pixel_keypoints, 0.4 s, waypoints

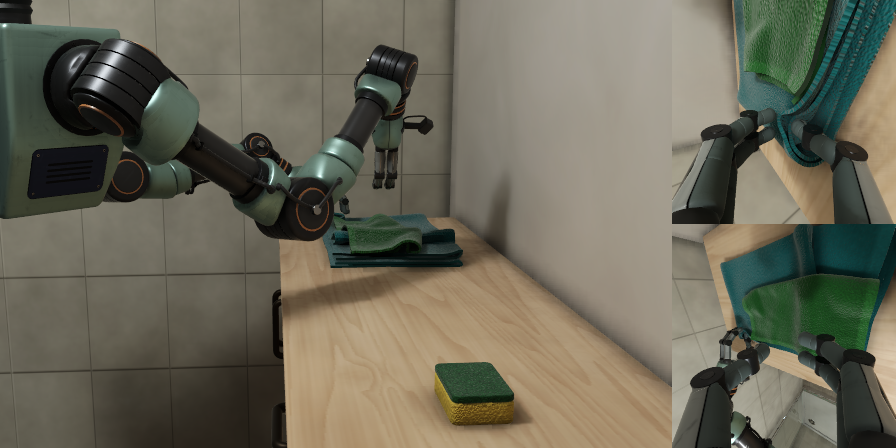R 86 -96 1497, -4 71 71, 6 71 -71, 30, tips 0 -24 145, 12 23 147, -12 23 146. L 3 -22 1762, 78 56 28, -59 81 3, 16, tips 0 16 145, 12 -17 147, -12 -17 147. Camera 348, 0 -98 -19

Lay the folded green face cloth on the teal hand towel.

R549349500543411500545437500t500499500i500500500m500500500 L455439500495491500500479500t500493501i500510500m500510500
